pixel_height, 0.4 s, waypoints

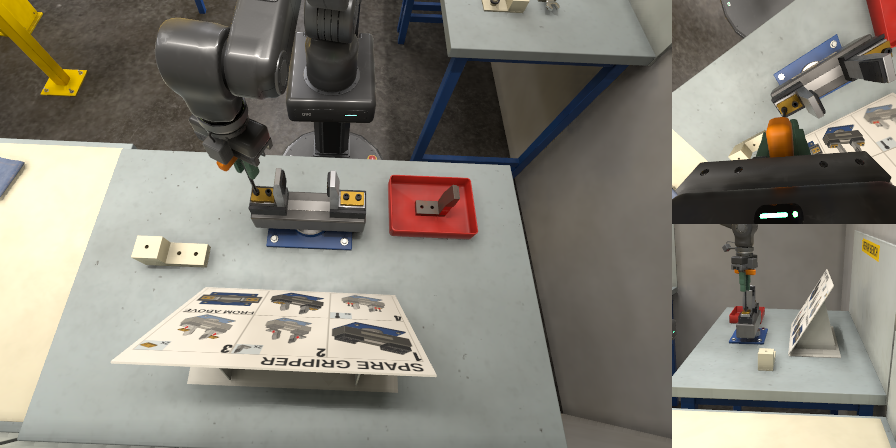R -151 493 316, 0 100 -1, 88 0 -47, 17. Camera 719, 2 92 39, 100 -2 0

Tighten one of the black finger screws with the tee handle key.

R246167225501536500483
